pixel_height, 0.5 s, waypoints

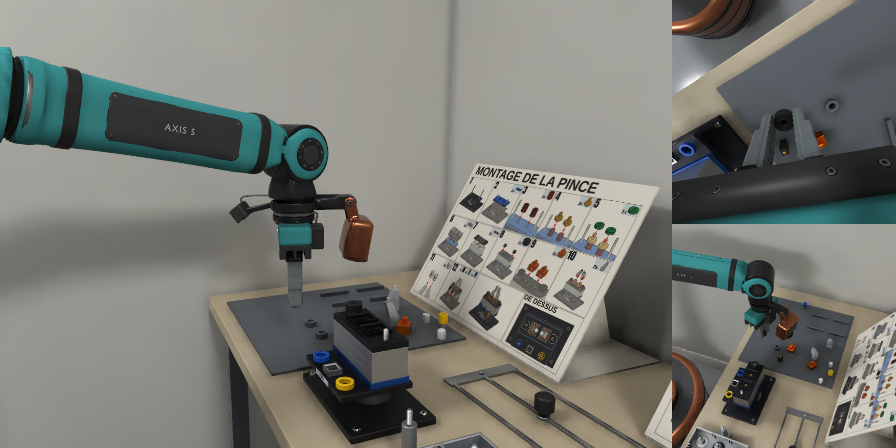R -66 278 822, -1 100 0, -10 0 99, 21. Camera 364, 0 19 98, 100 1 0

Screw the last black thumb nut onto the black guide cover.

R308276128500405500479
